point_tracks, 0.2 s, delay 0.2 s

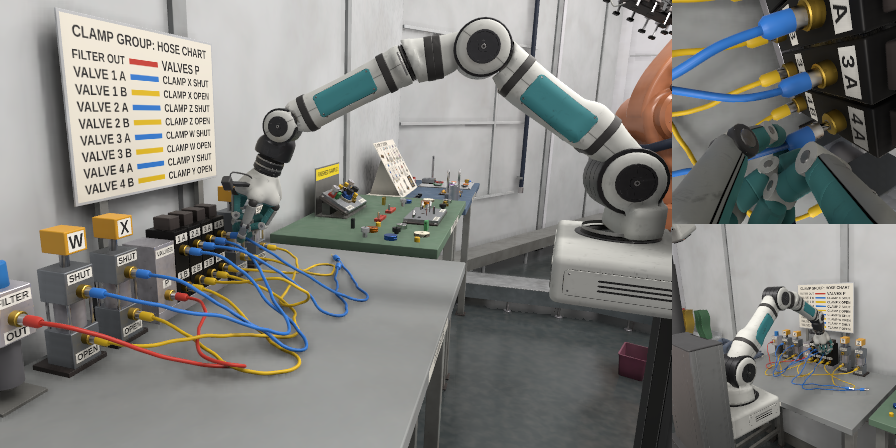R -202 23 1101, -38 89 27, 1 -29 96, 17, tips 0 -11 148, -20 6 93, 17 23 147, -6 7 147, 13 4 124. Base. Camera 393, 1 -98 -22
0: (260.6, 183.3, 1.069)
1: (240.4, 236.1, 1.084)
2: (243.6, 230.9, 1.119)
3: (0.000, -0.011, 0.148)
4: (-0.020, 0.006, 0.093)
5: (0.017, 0.023, 0.147)
6: (-0.006, 0.007, 0.147)
7: (0.013, 0.004, 0.124)
base: (0.000, 0.000, 0.000)

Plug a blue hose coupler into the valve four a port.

0: (258.3, 183.0, 1.070)
1: (238.7, 234.4, 1.093)
2: (240.6, 231.4, 1.113)
3: (0.000, -0.001, 0.141)
6: (-0.004, 0.005, 0.146)
7: (0.013, 0.005, 0.122)
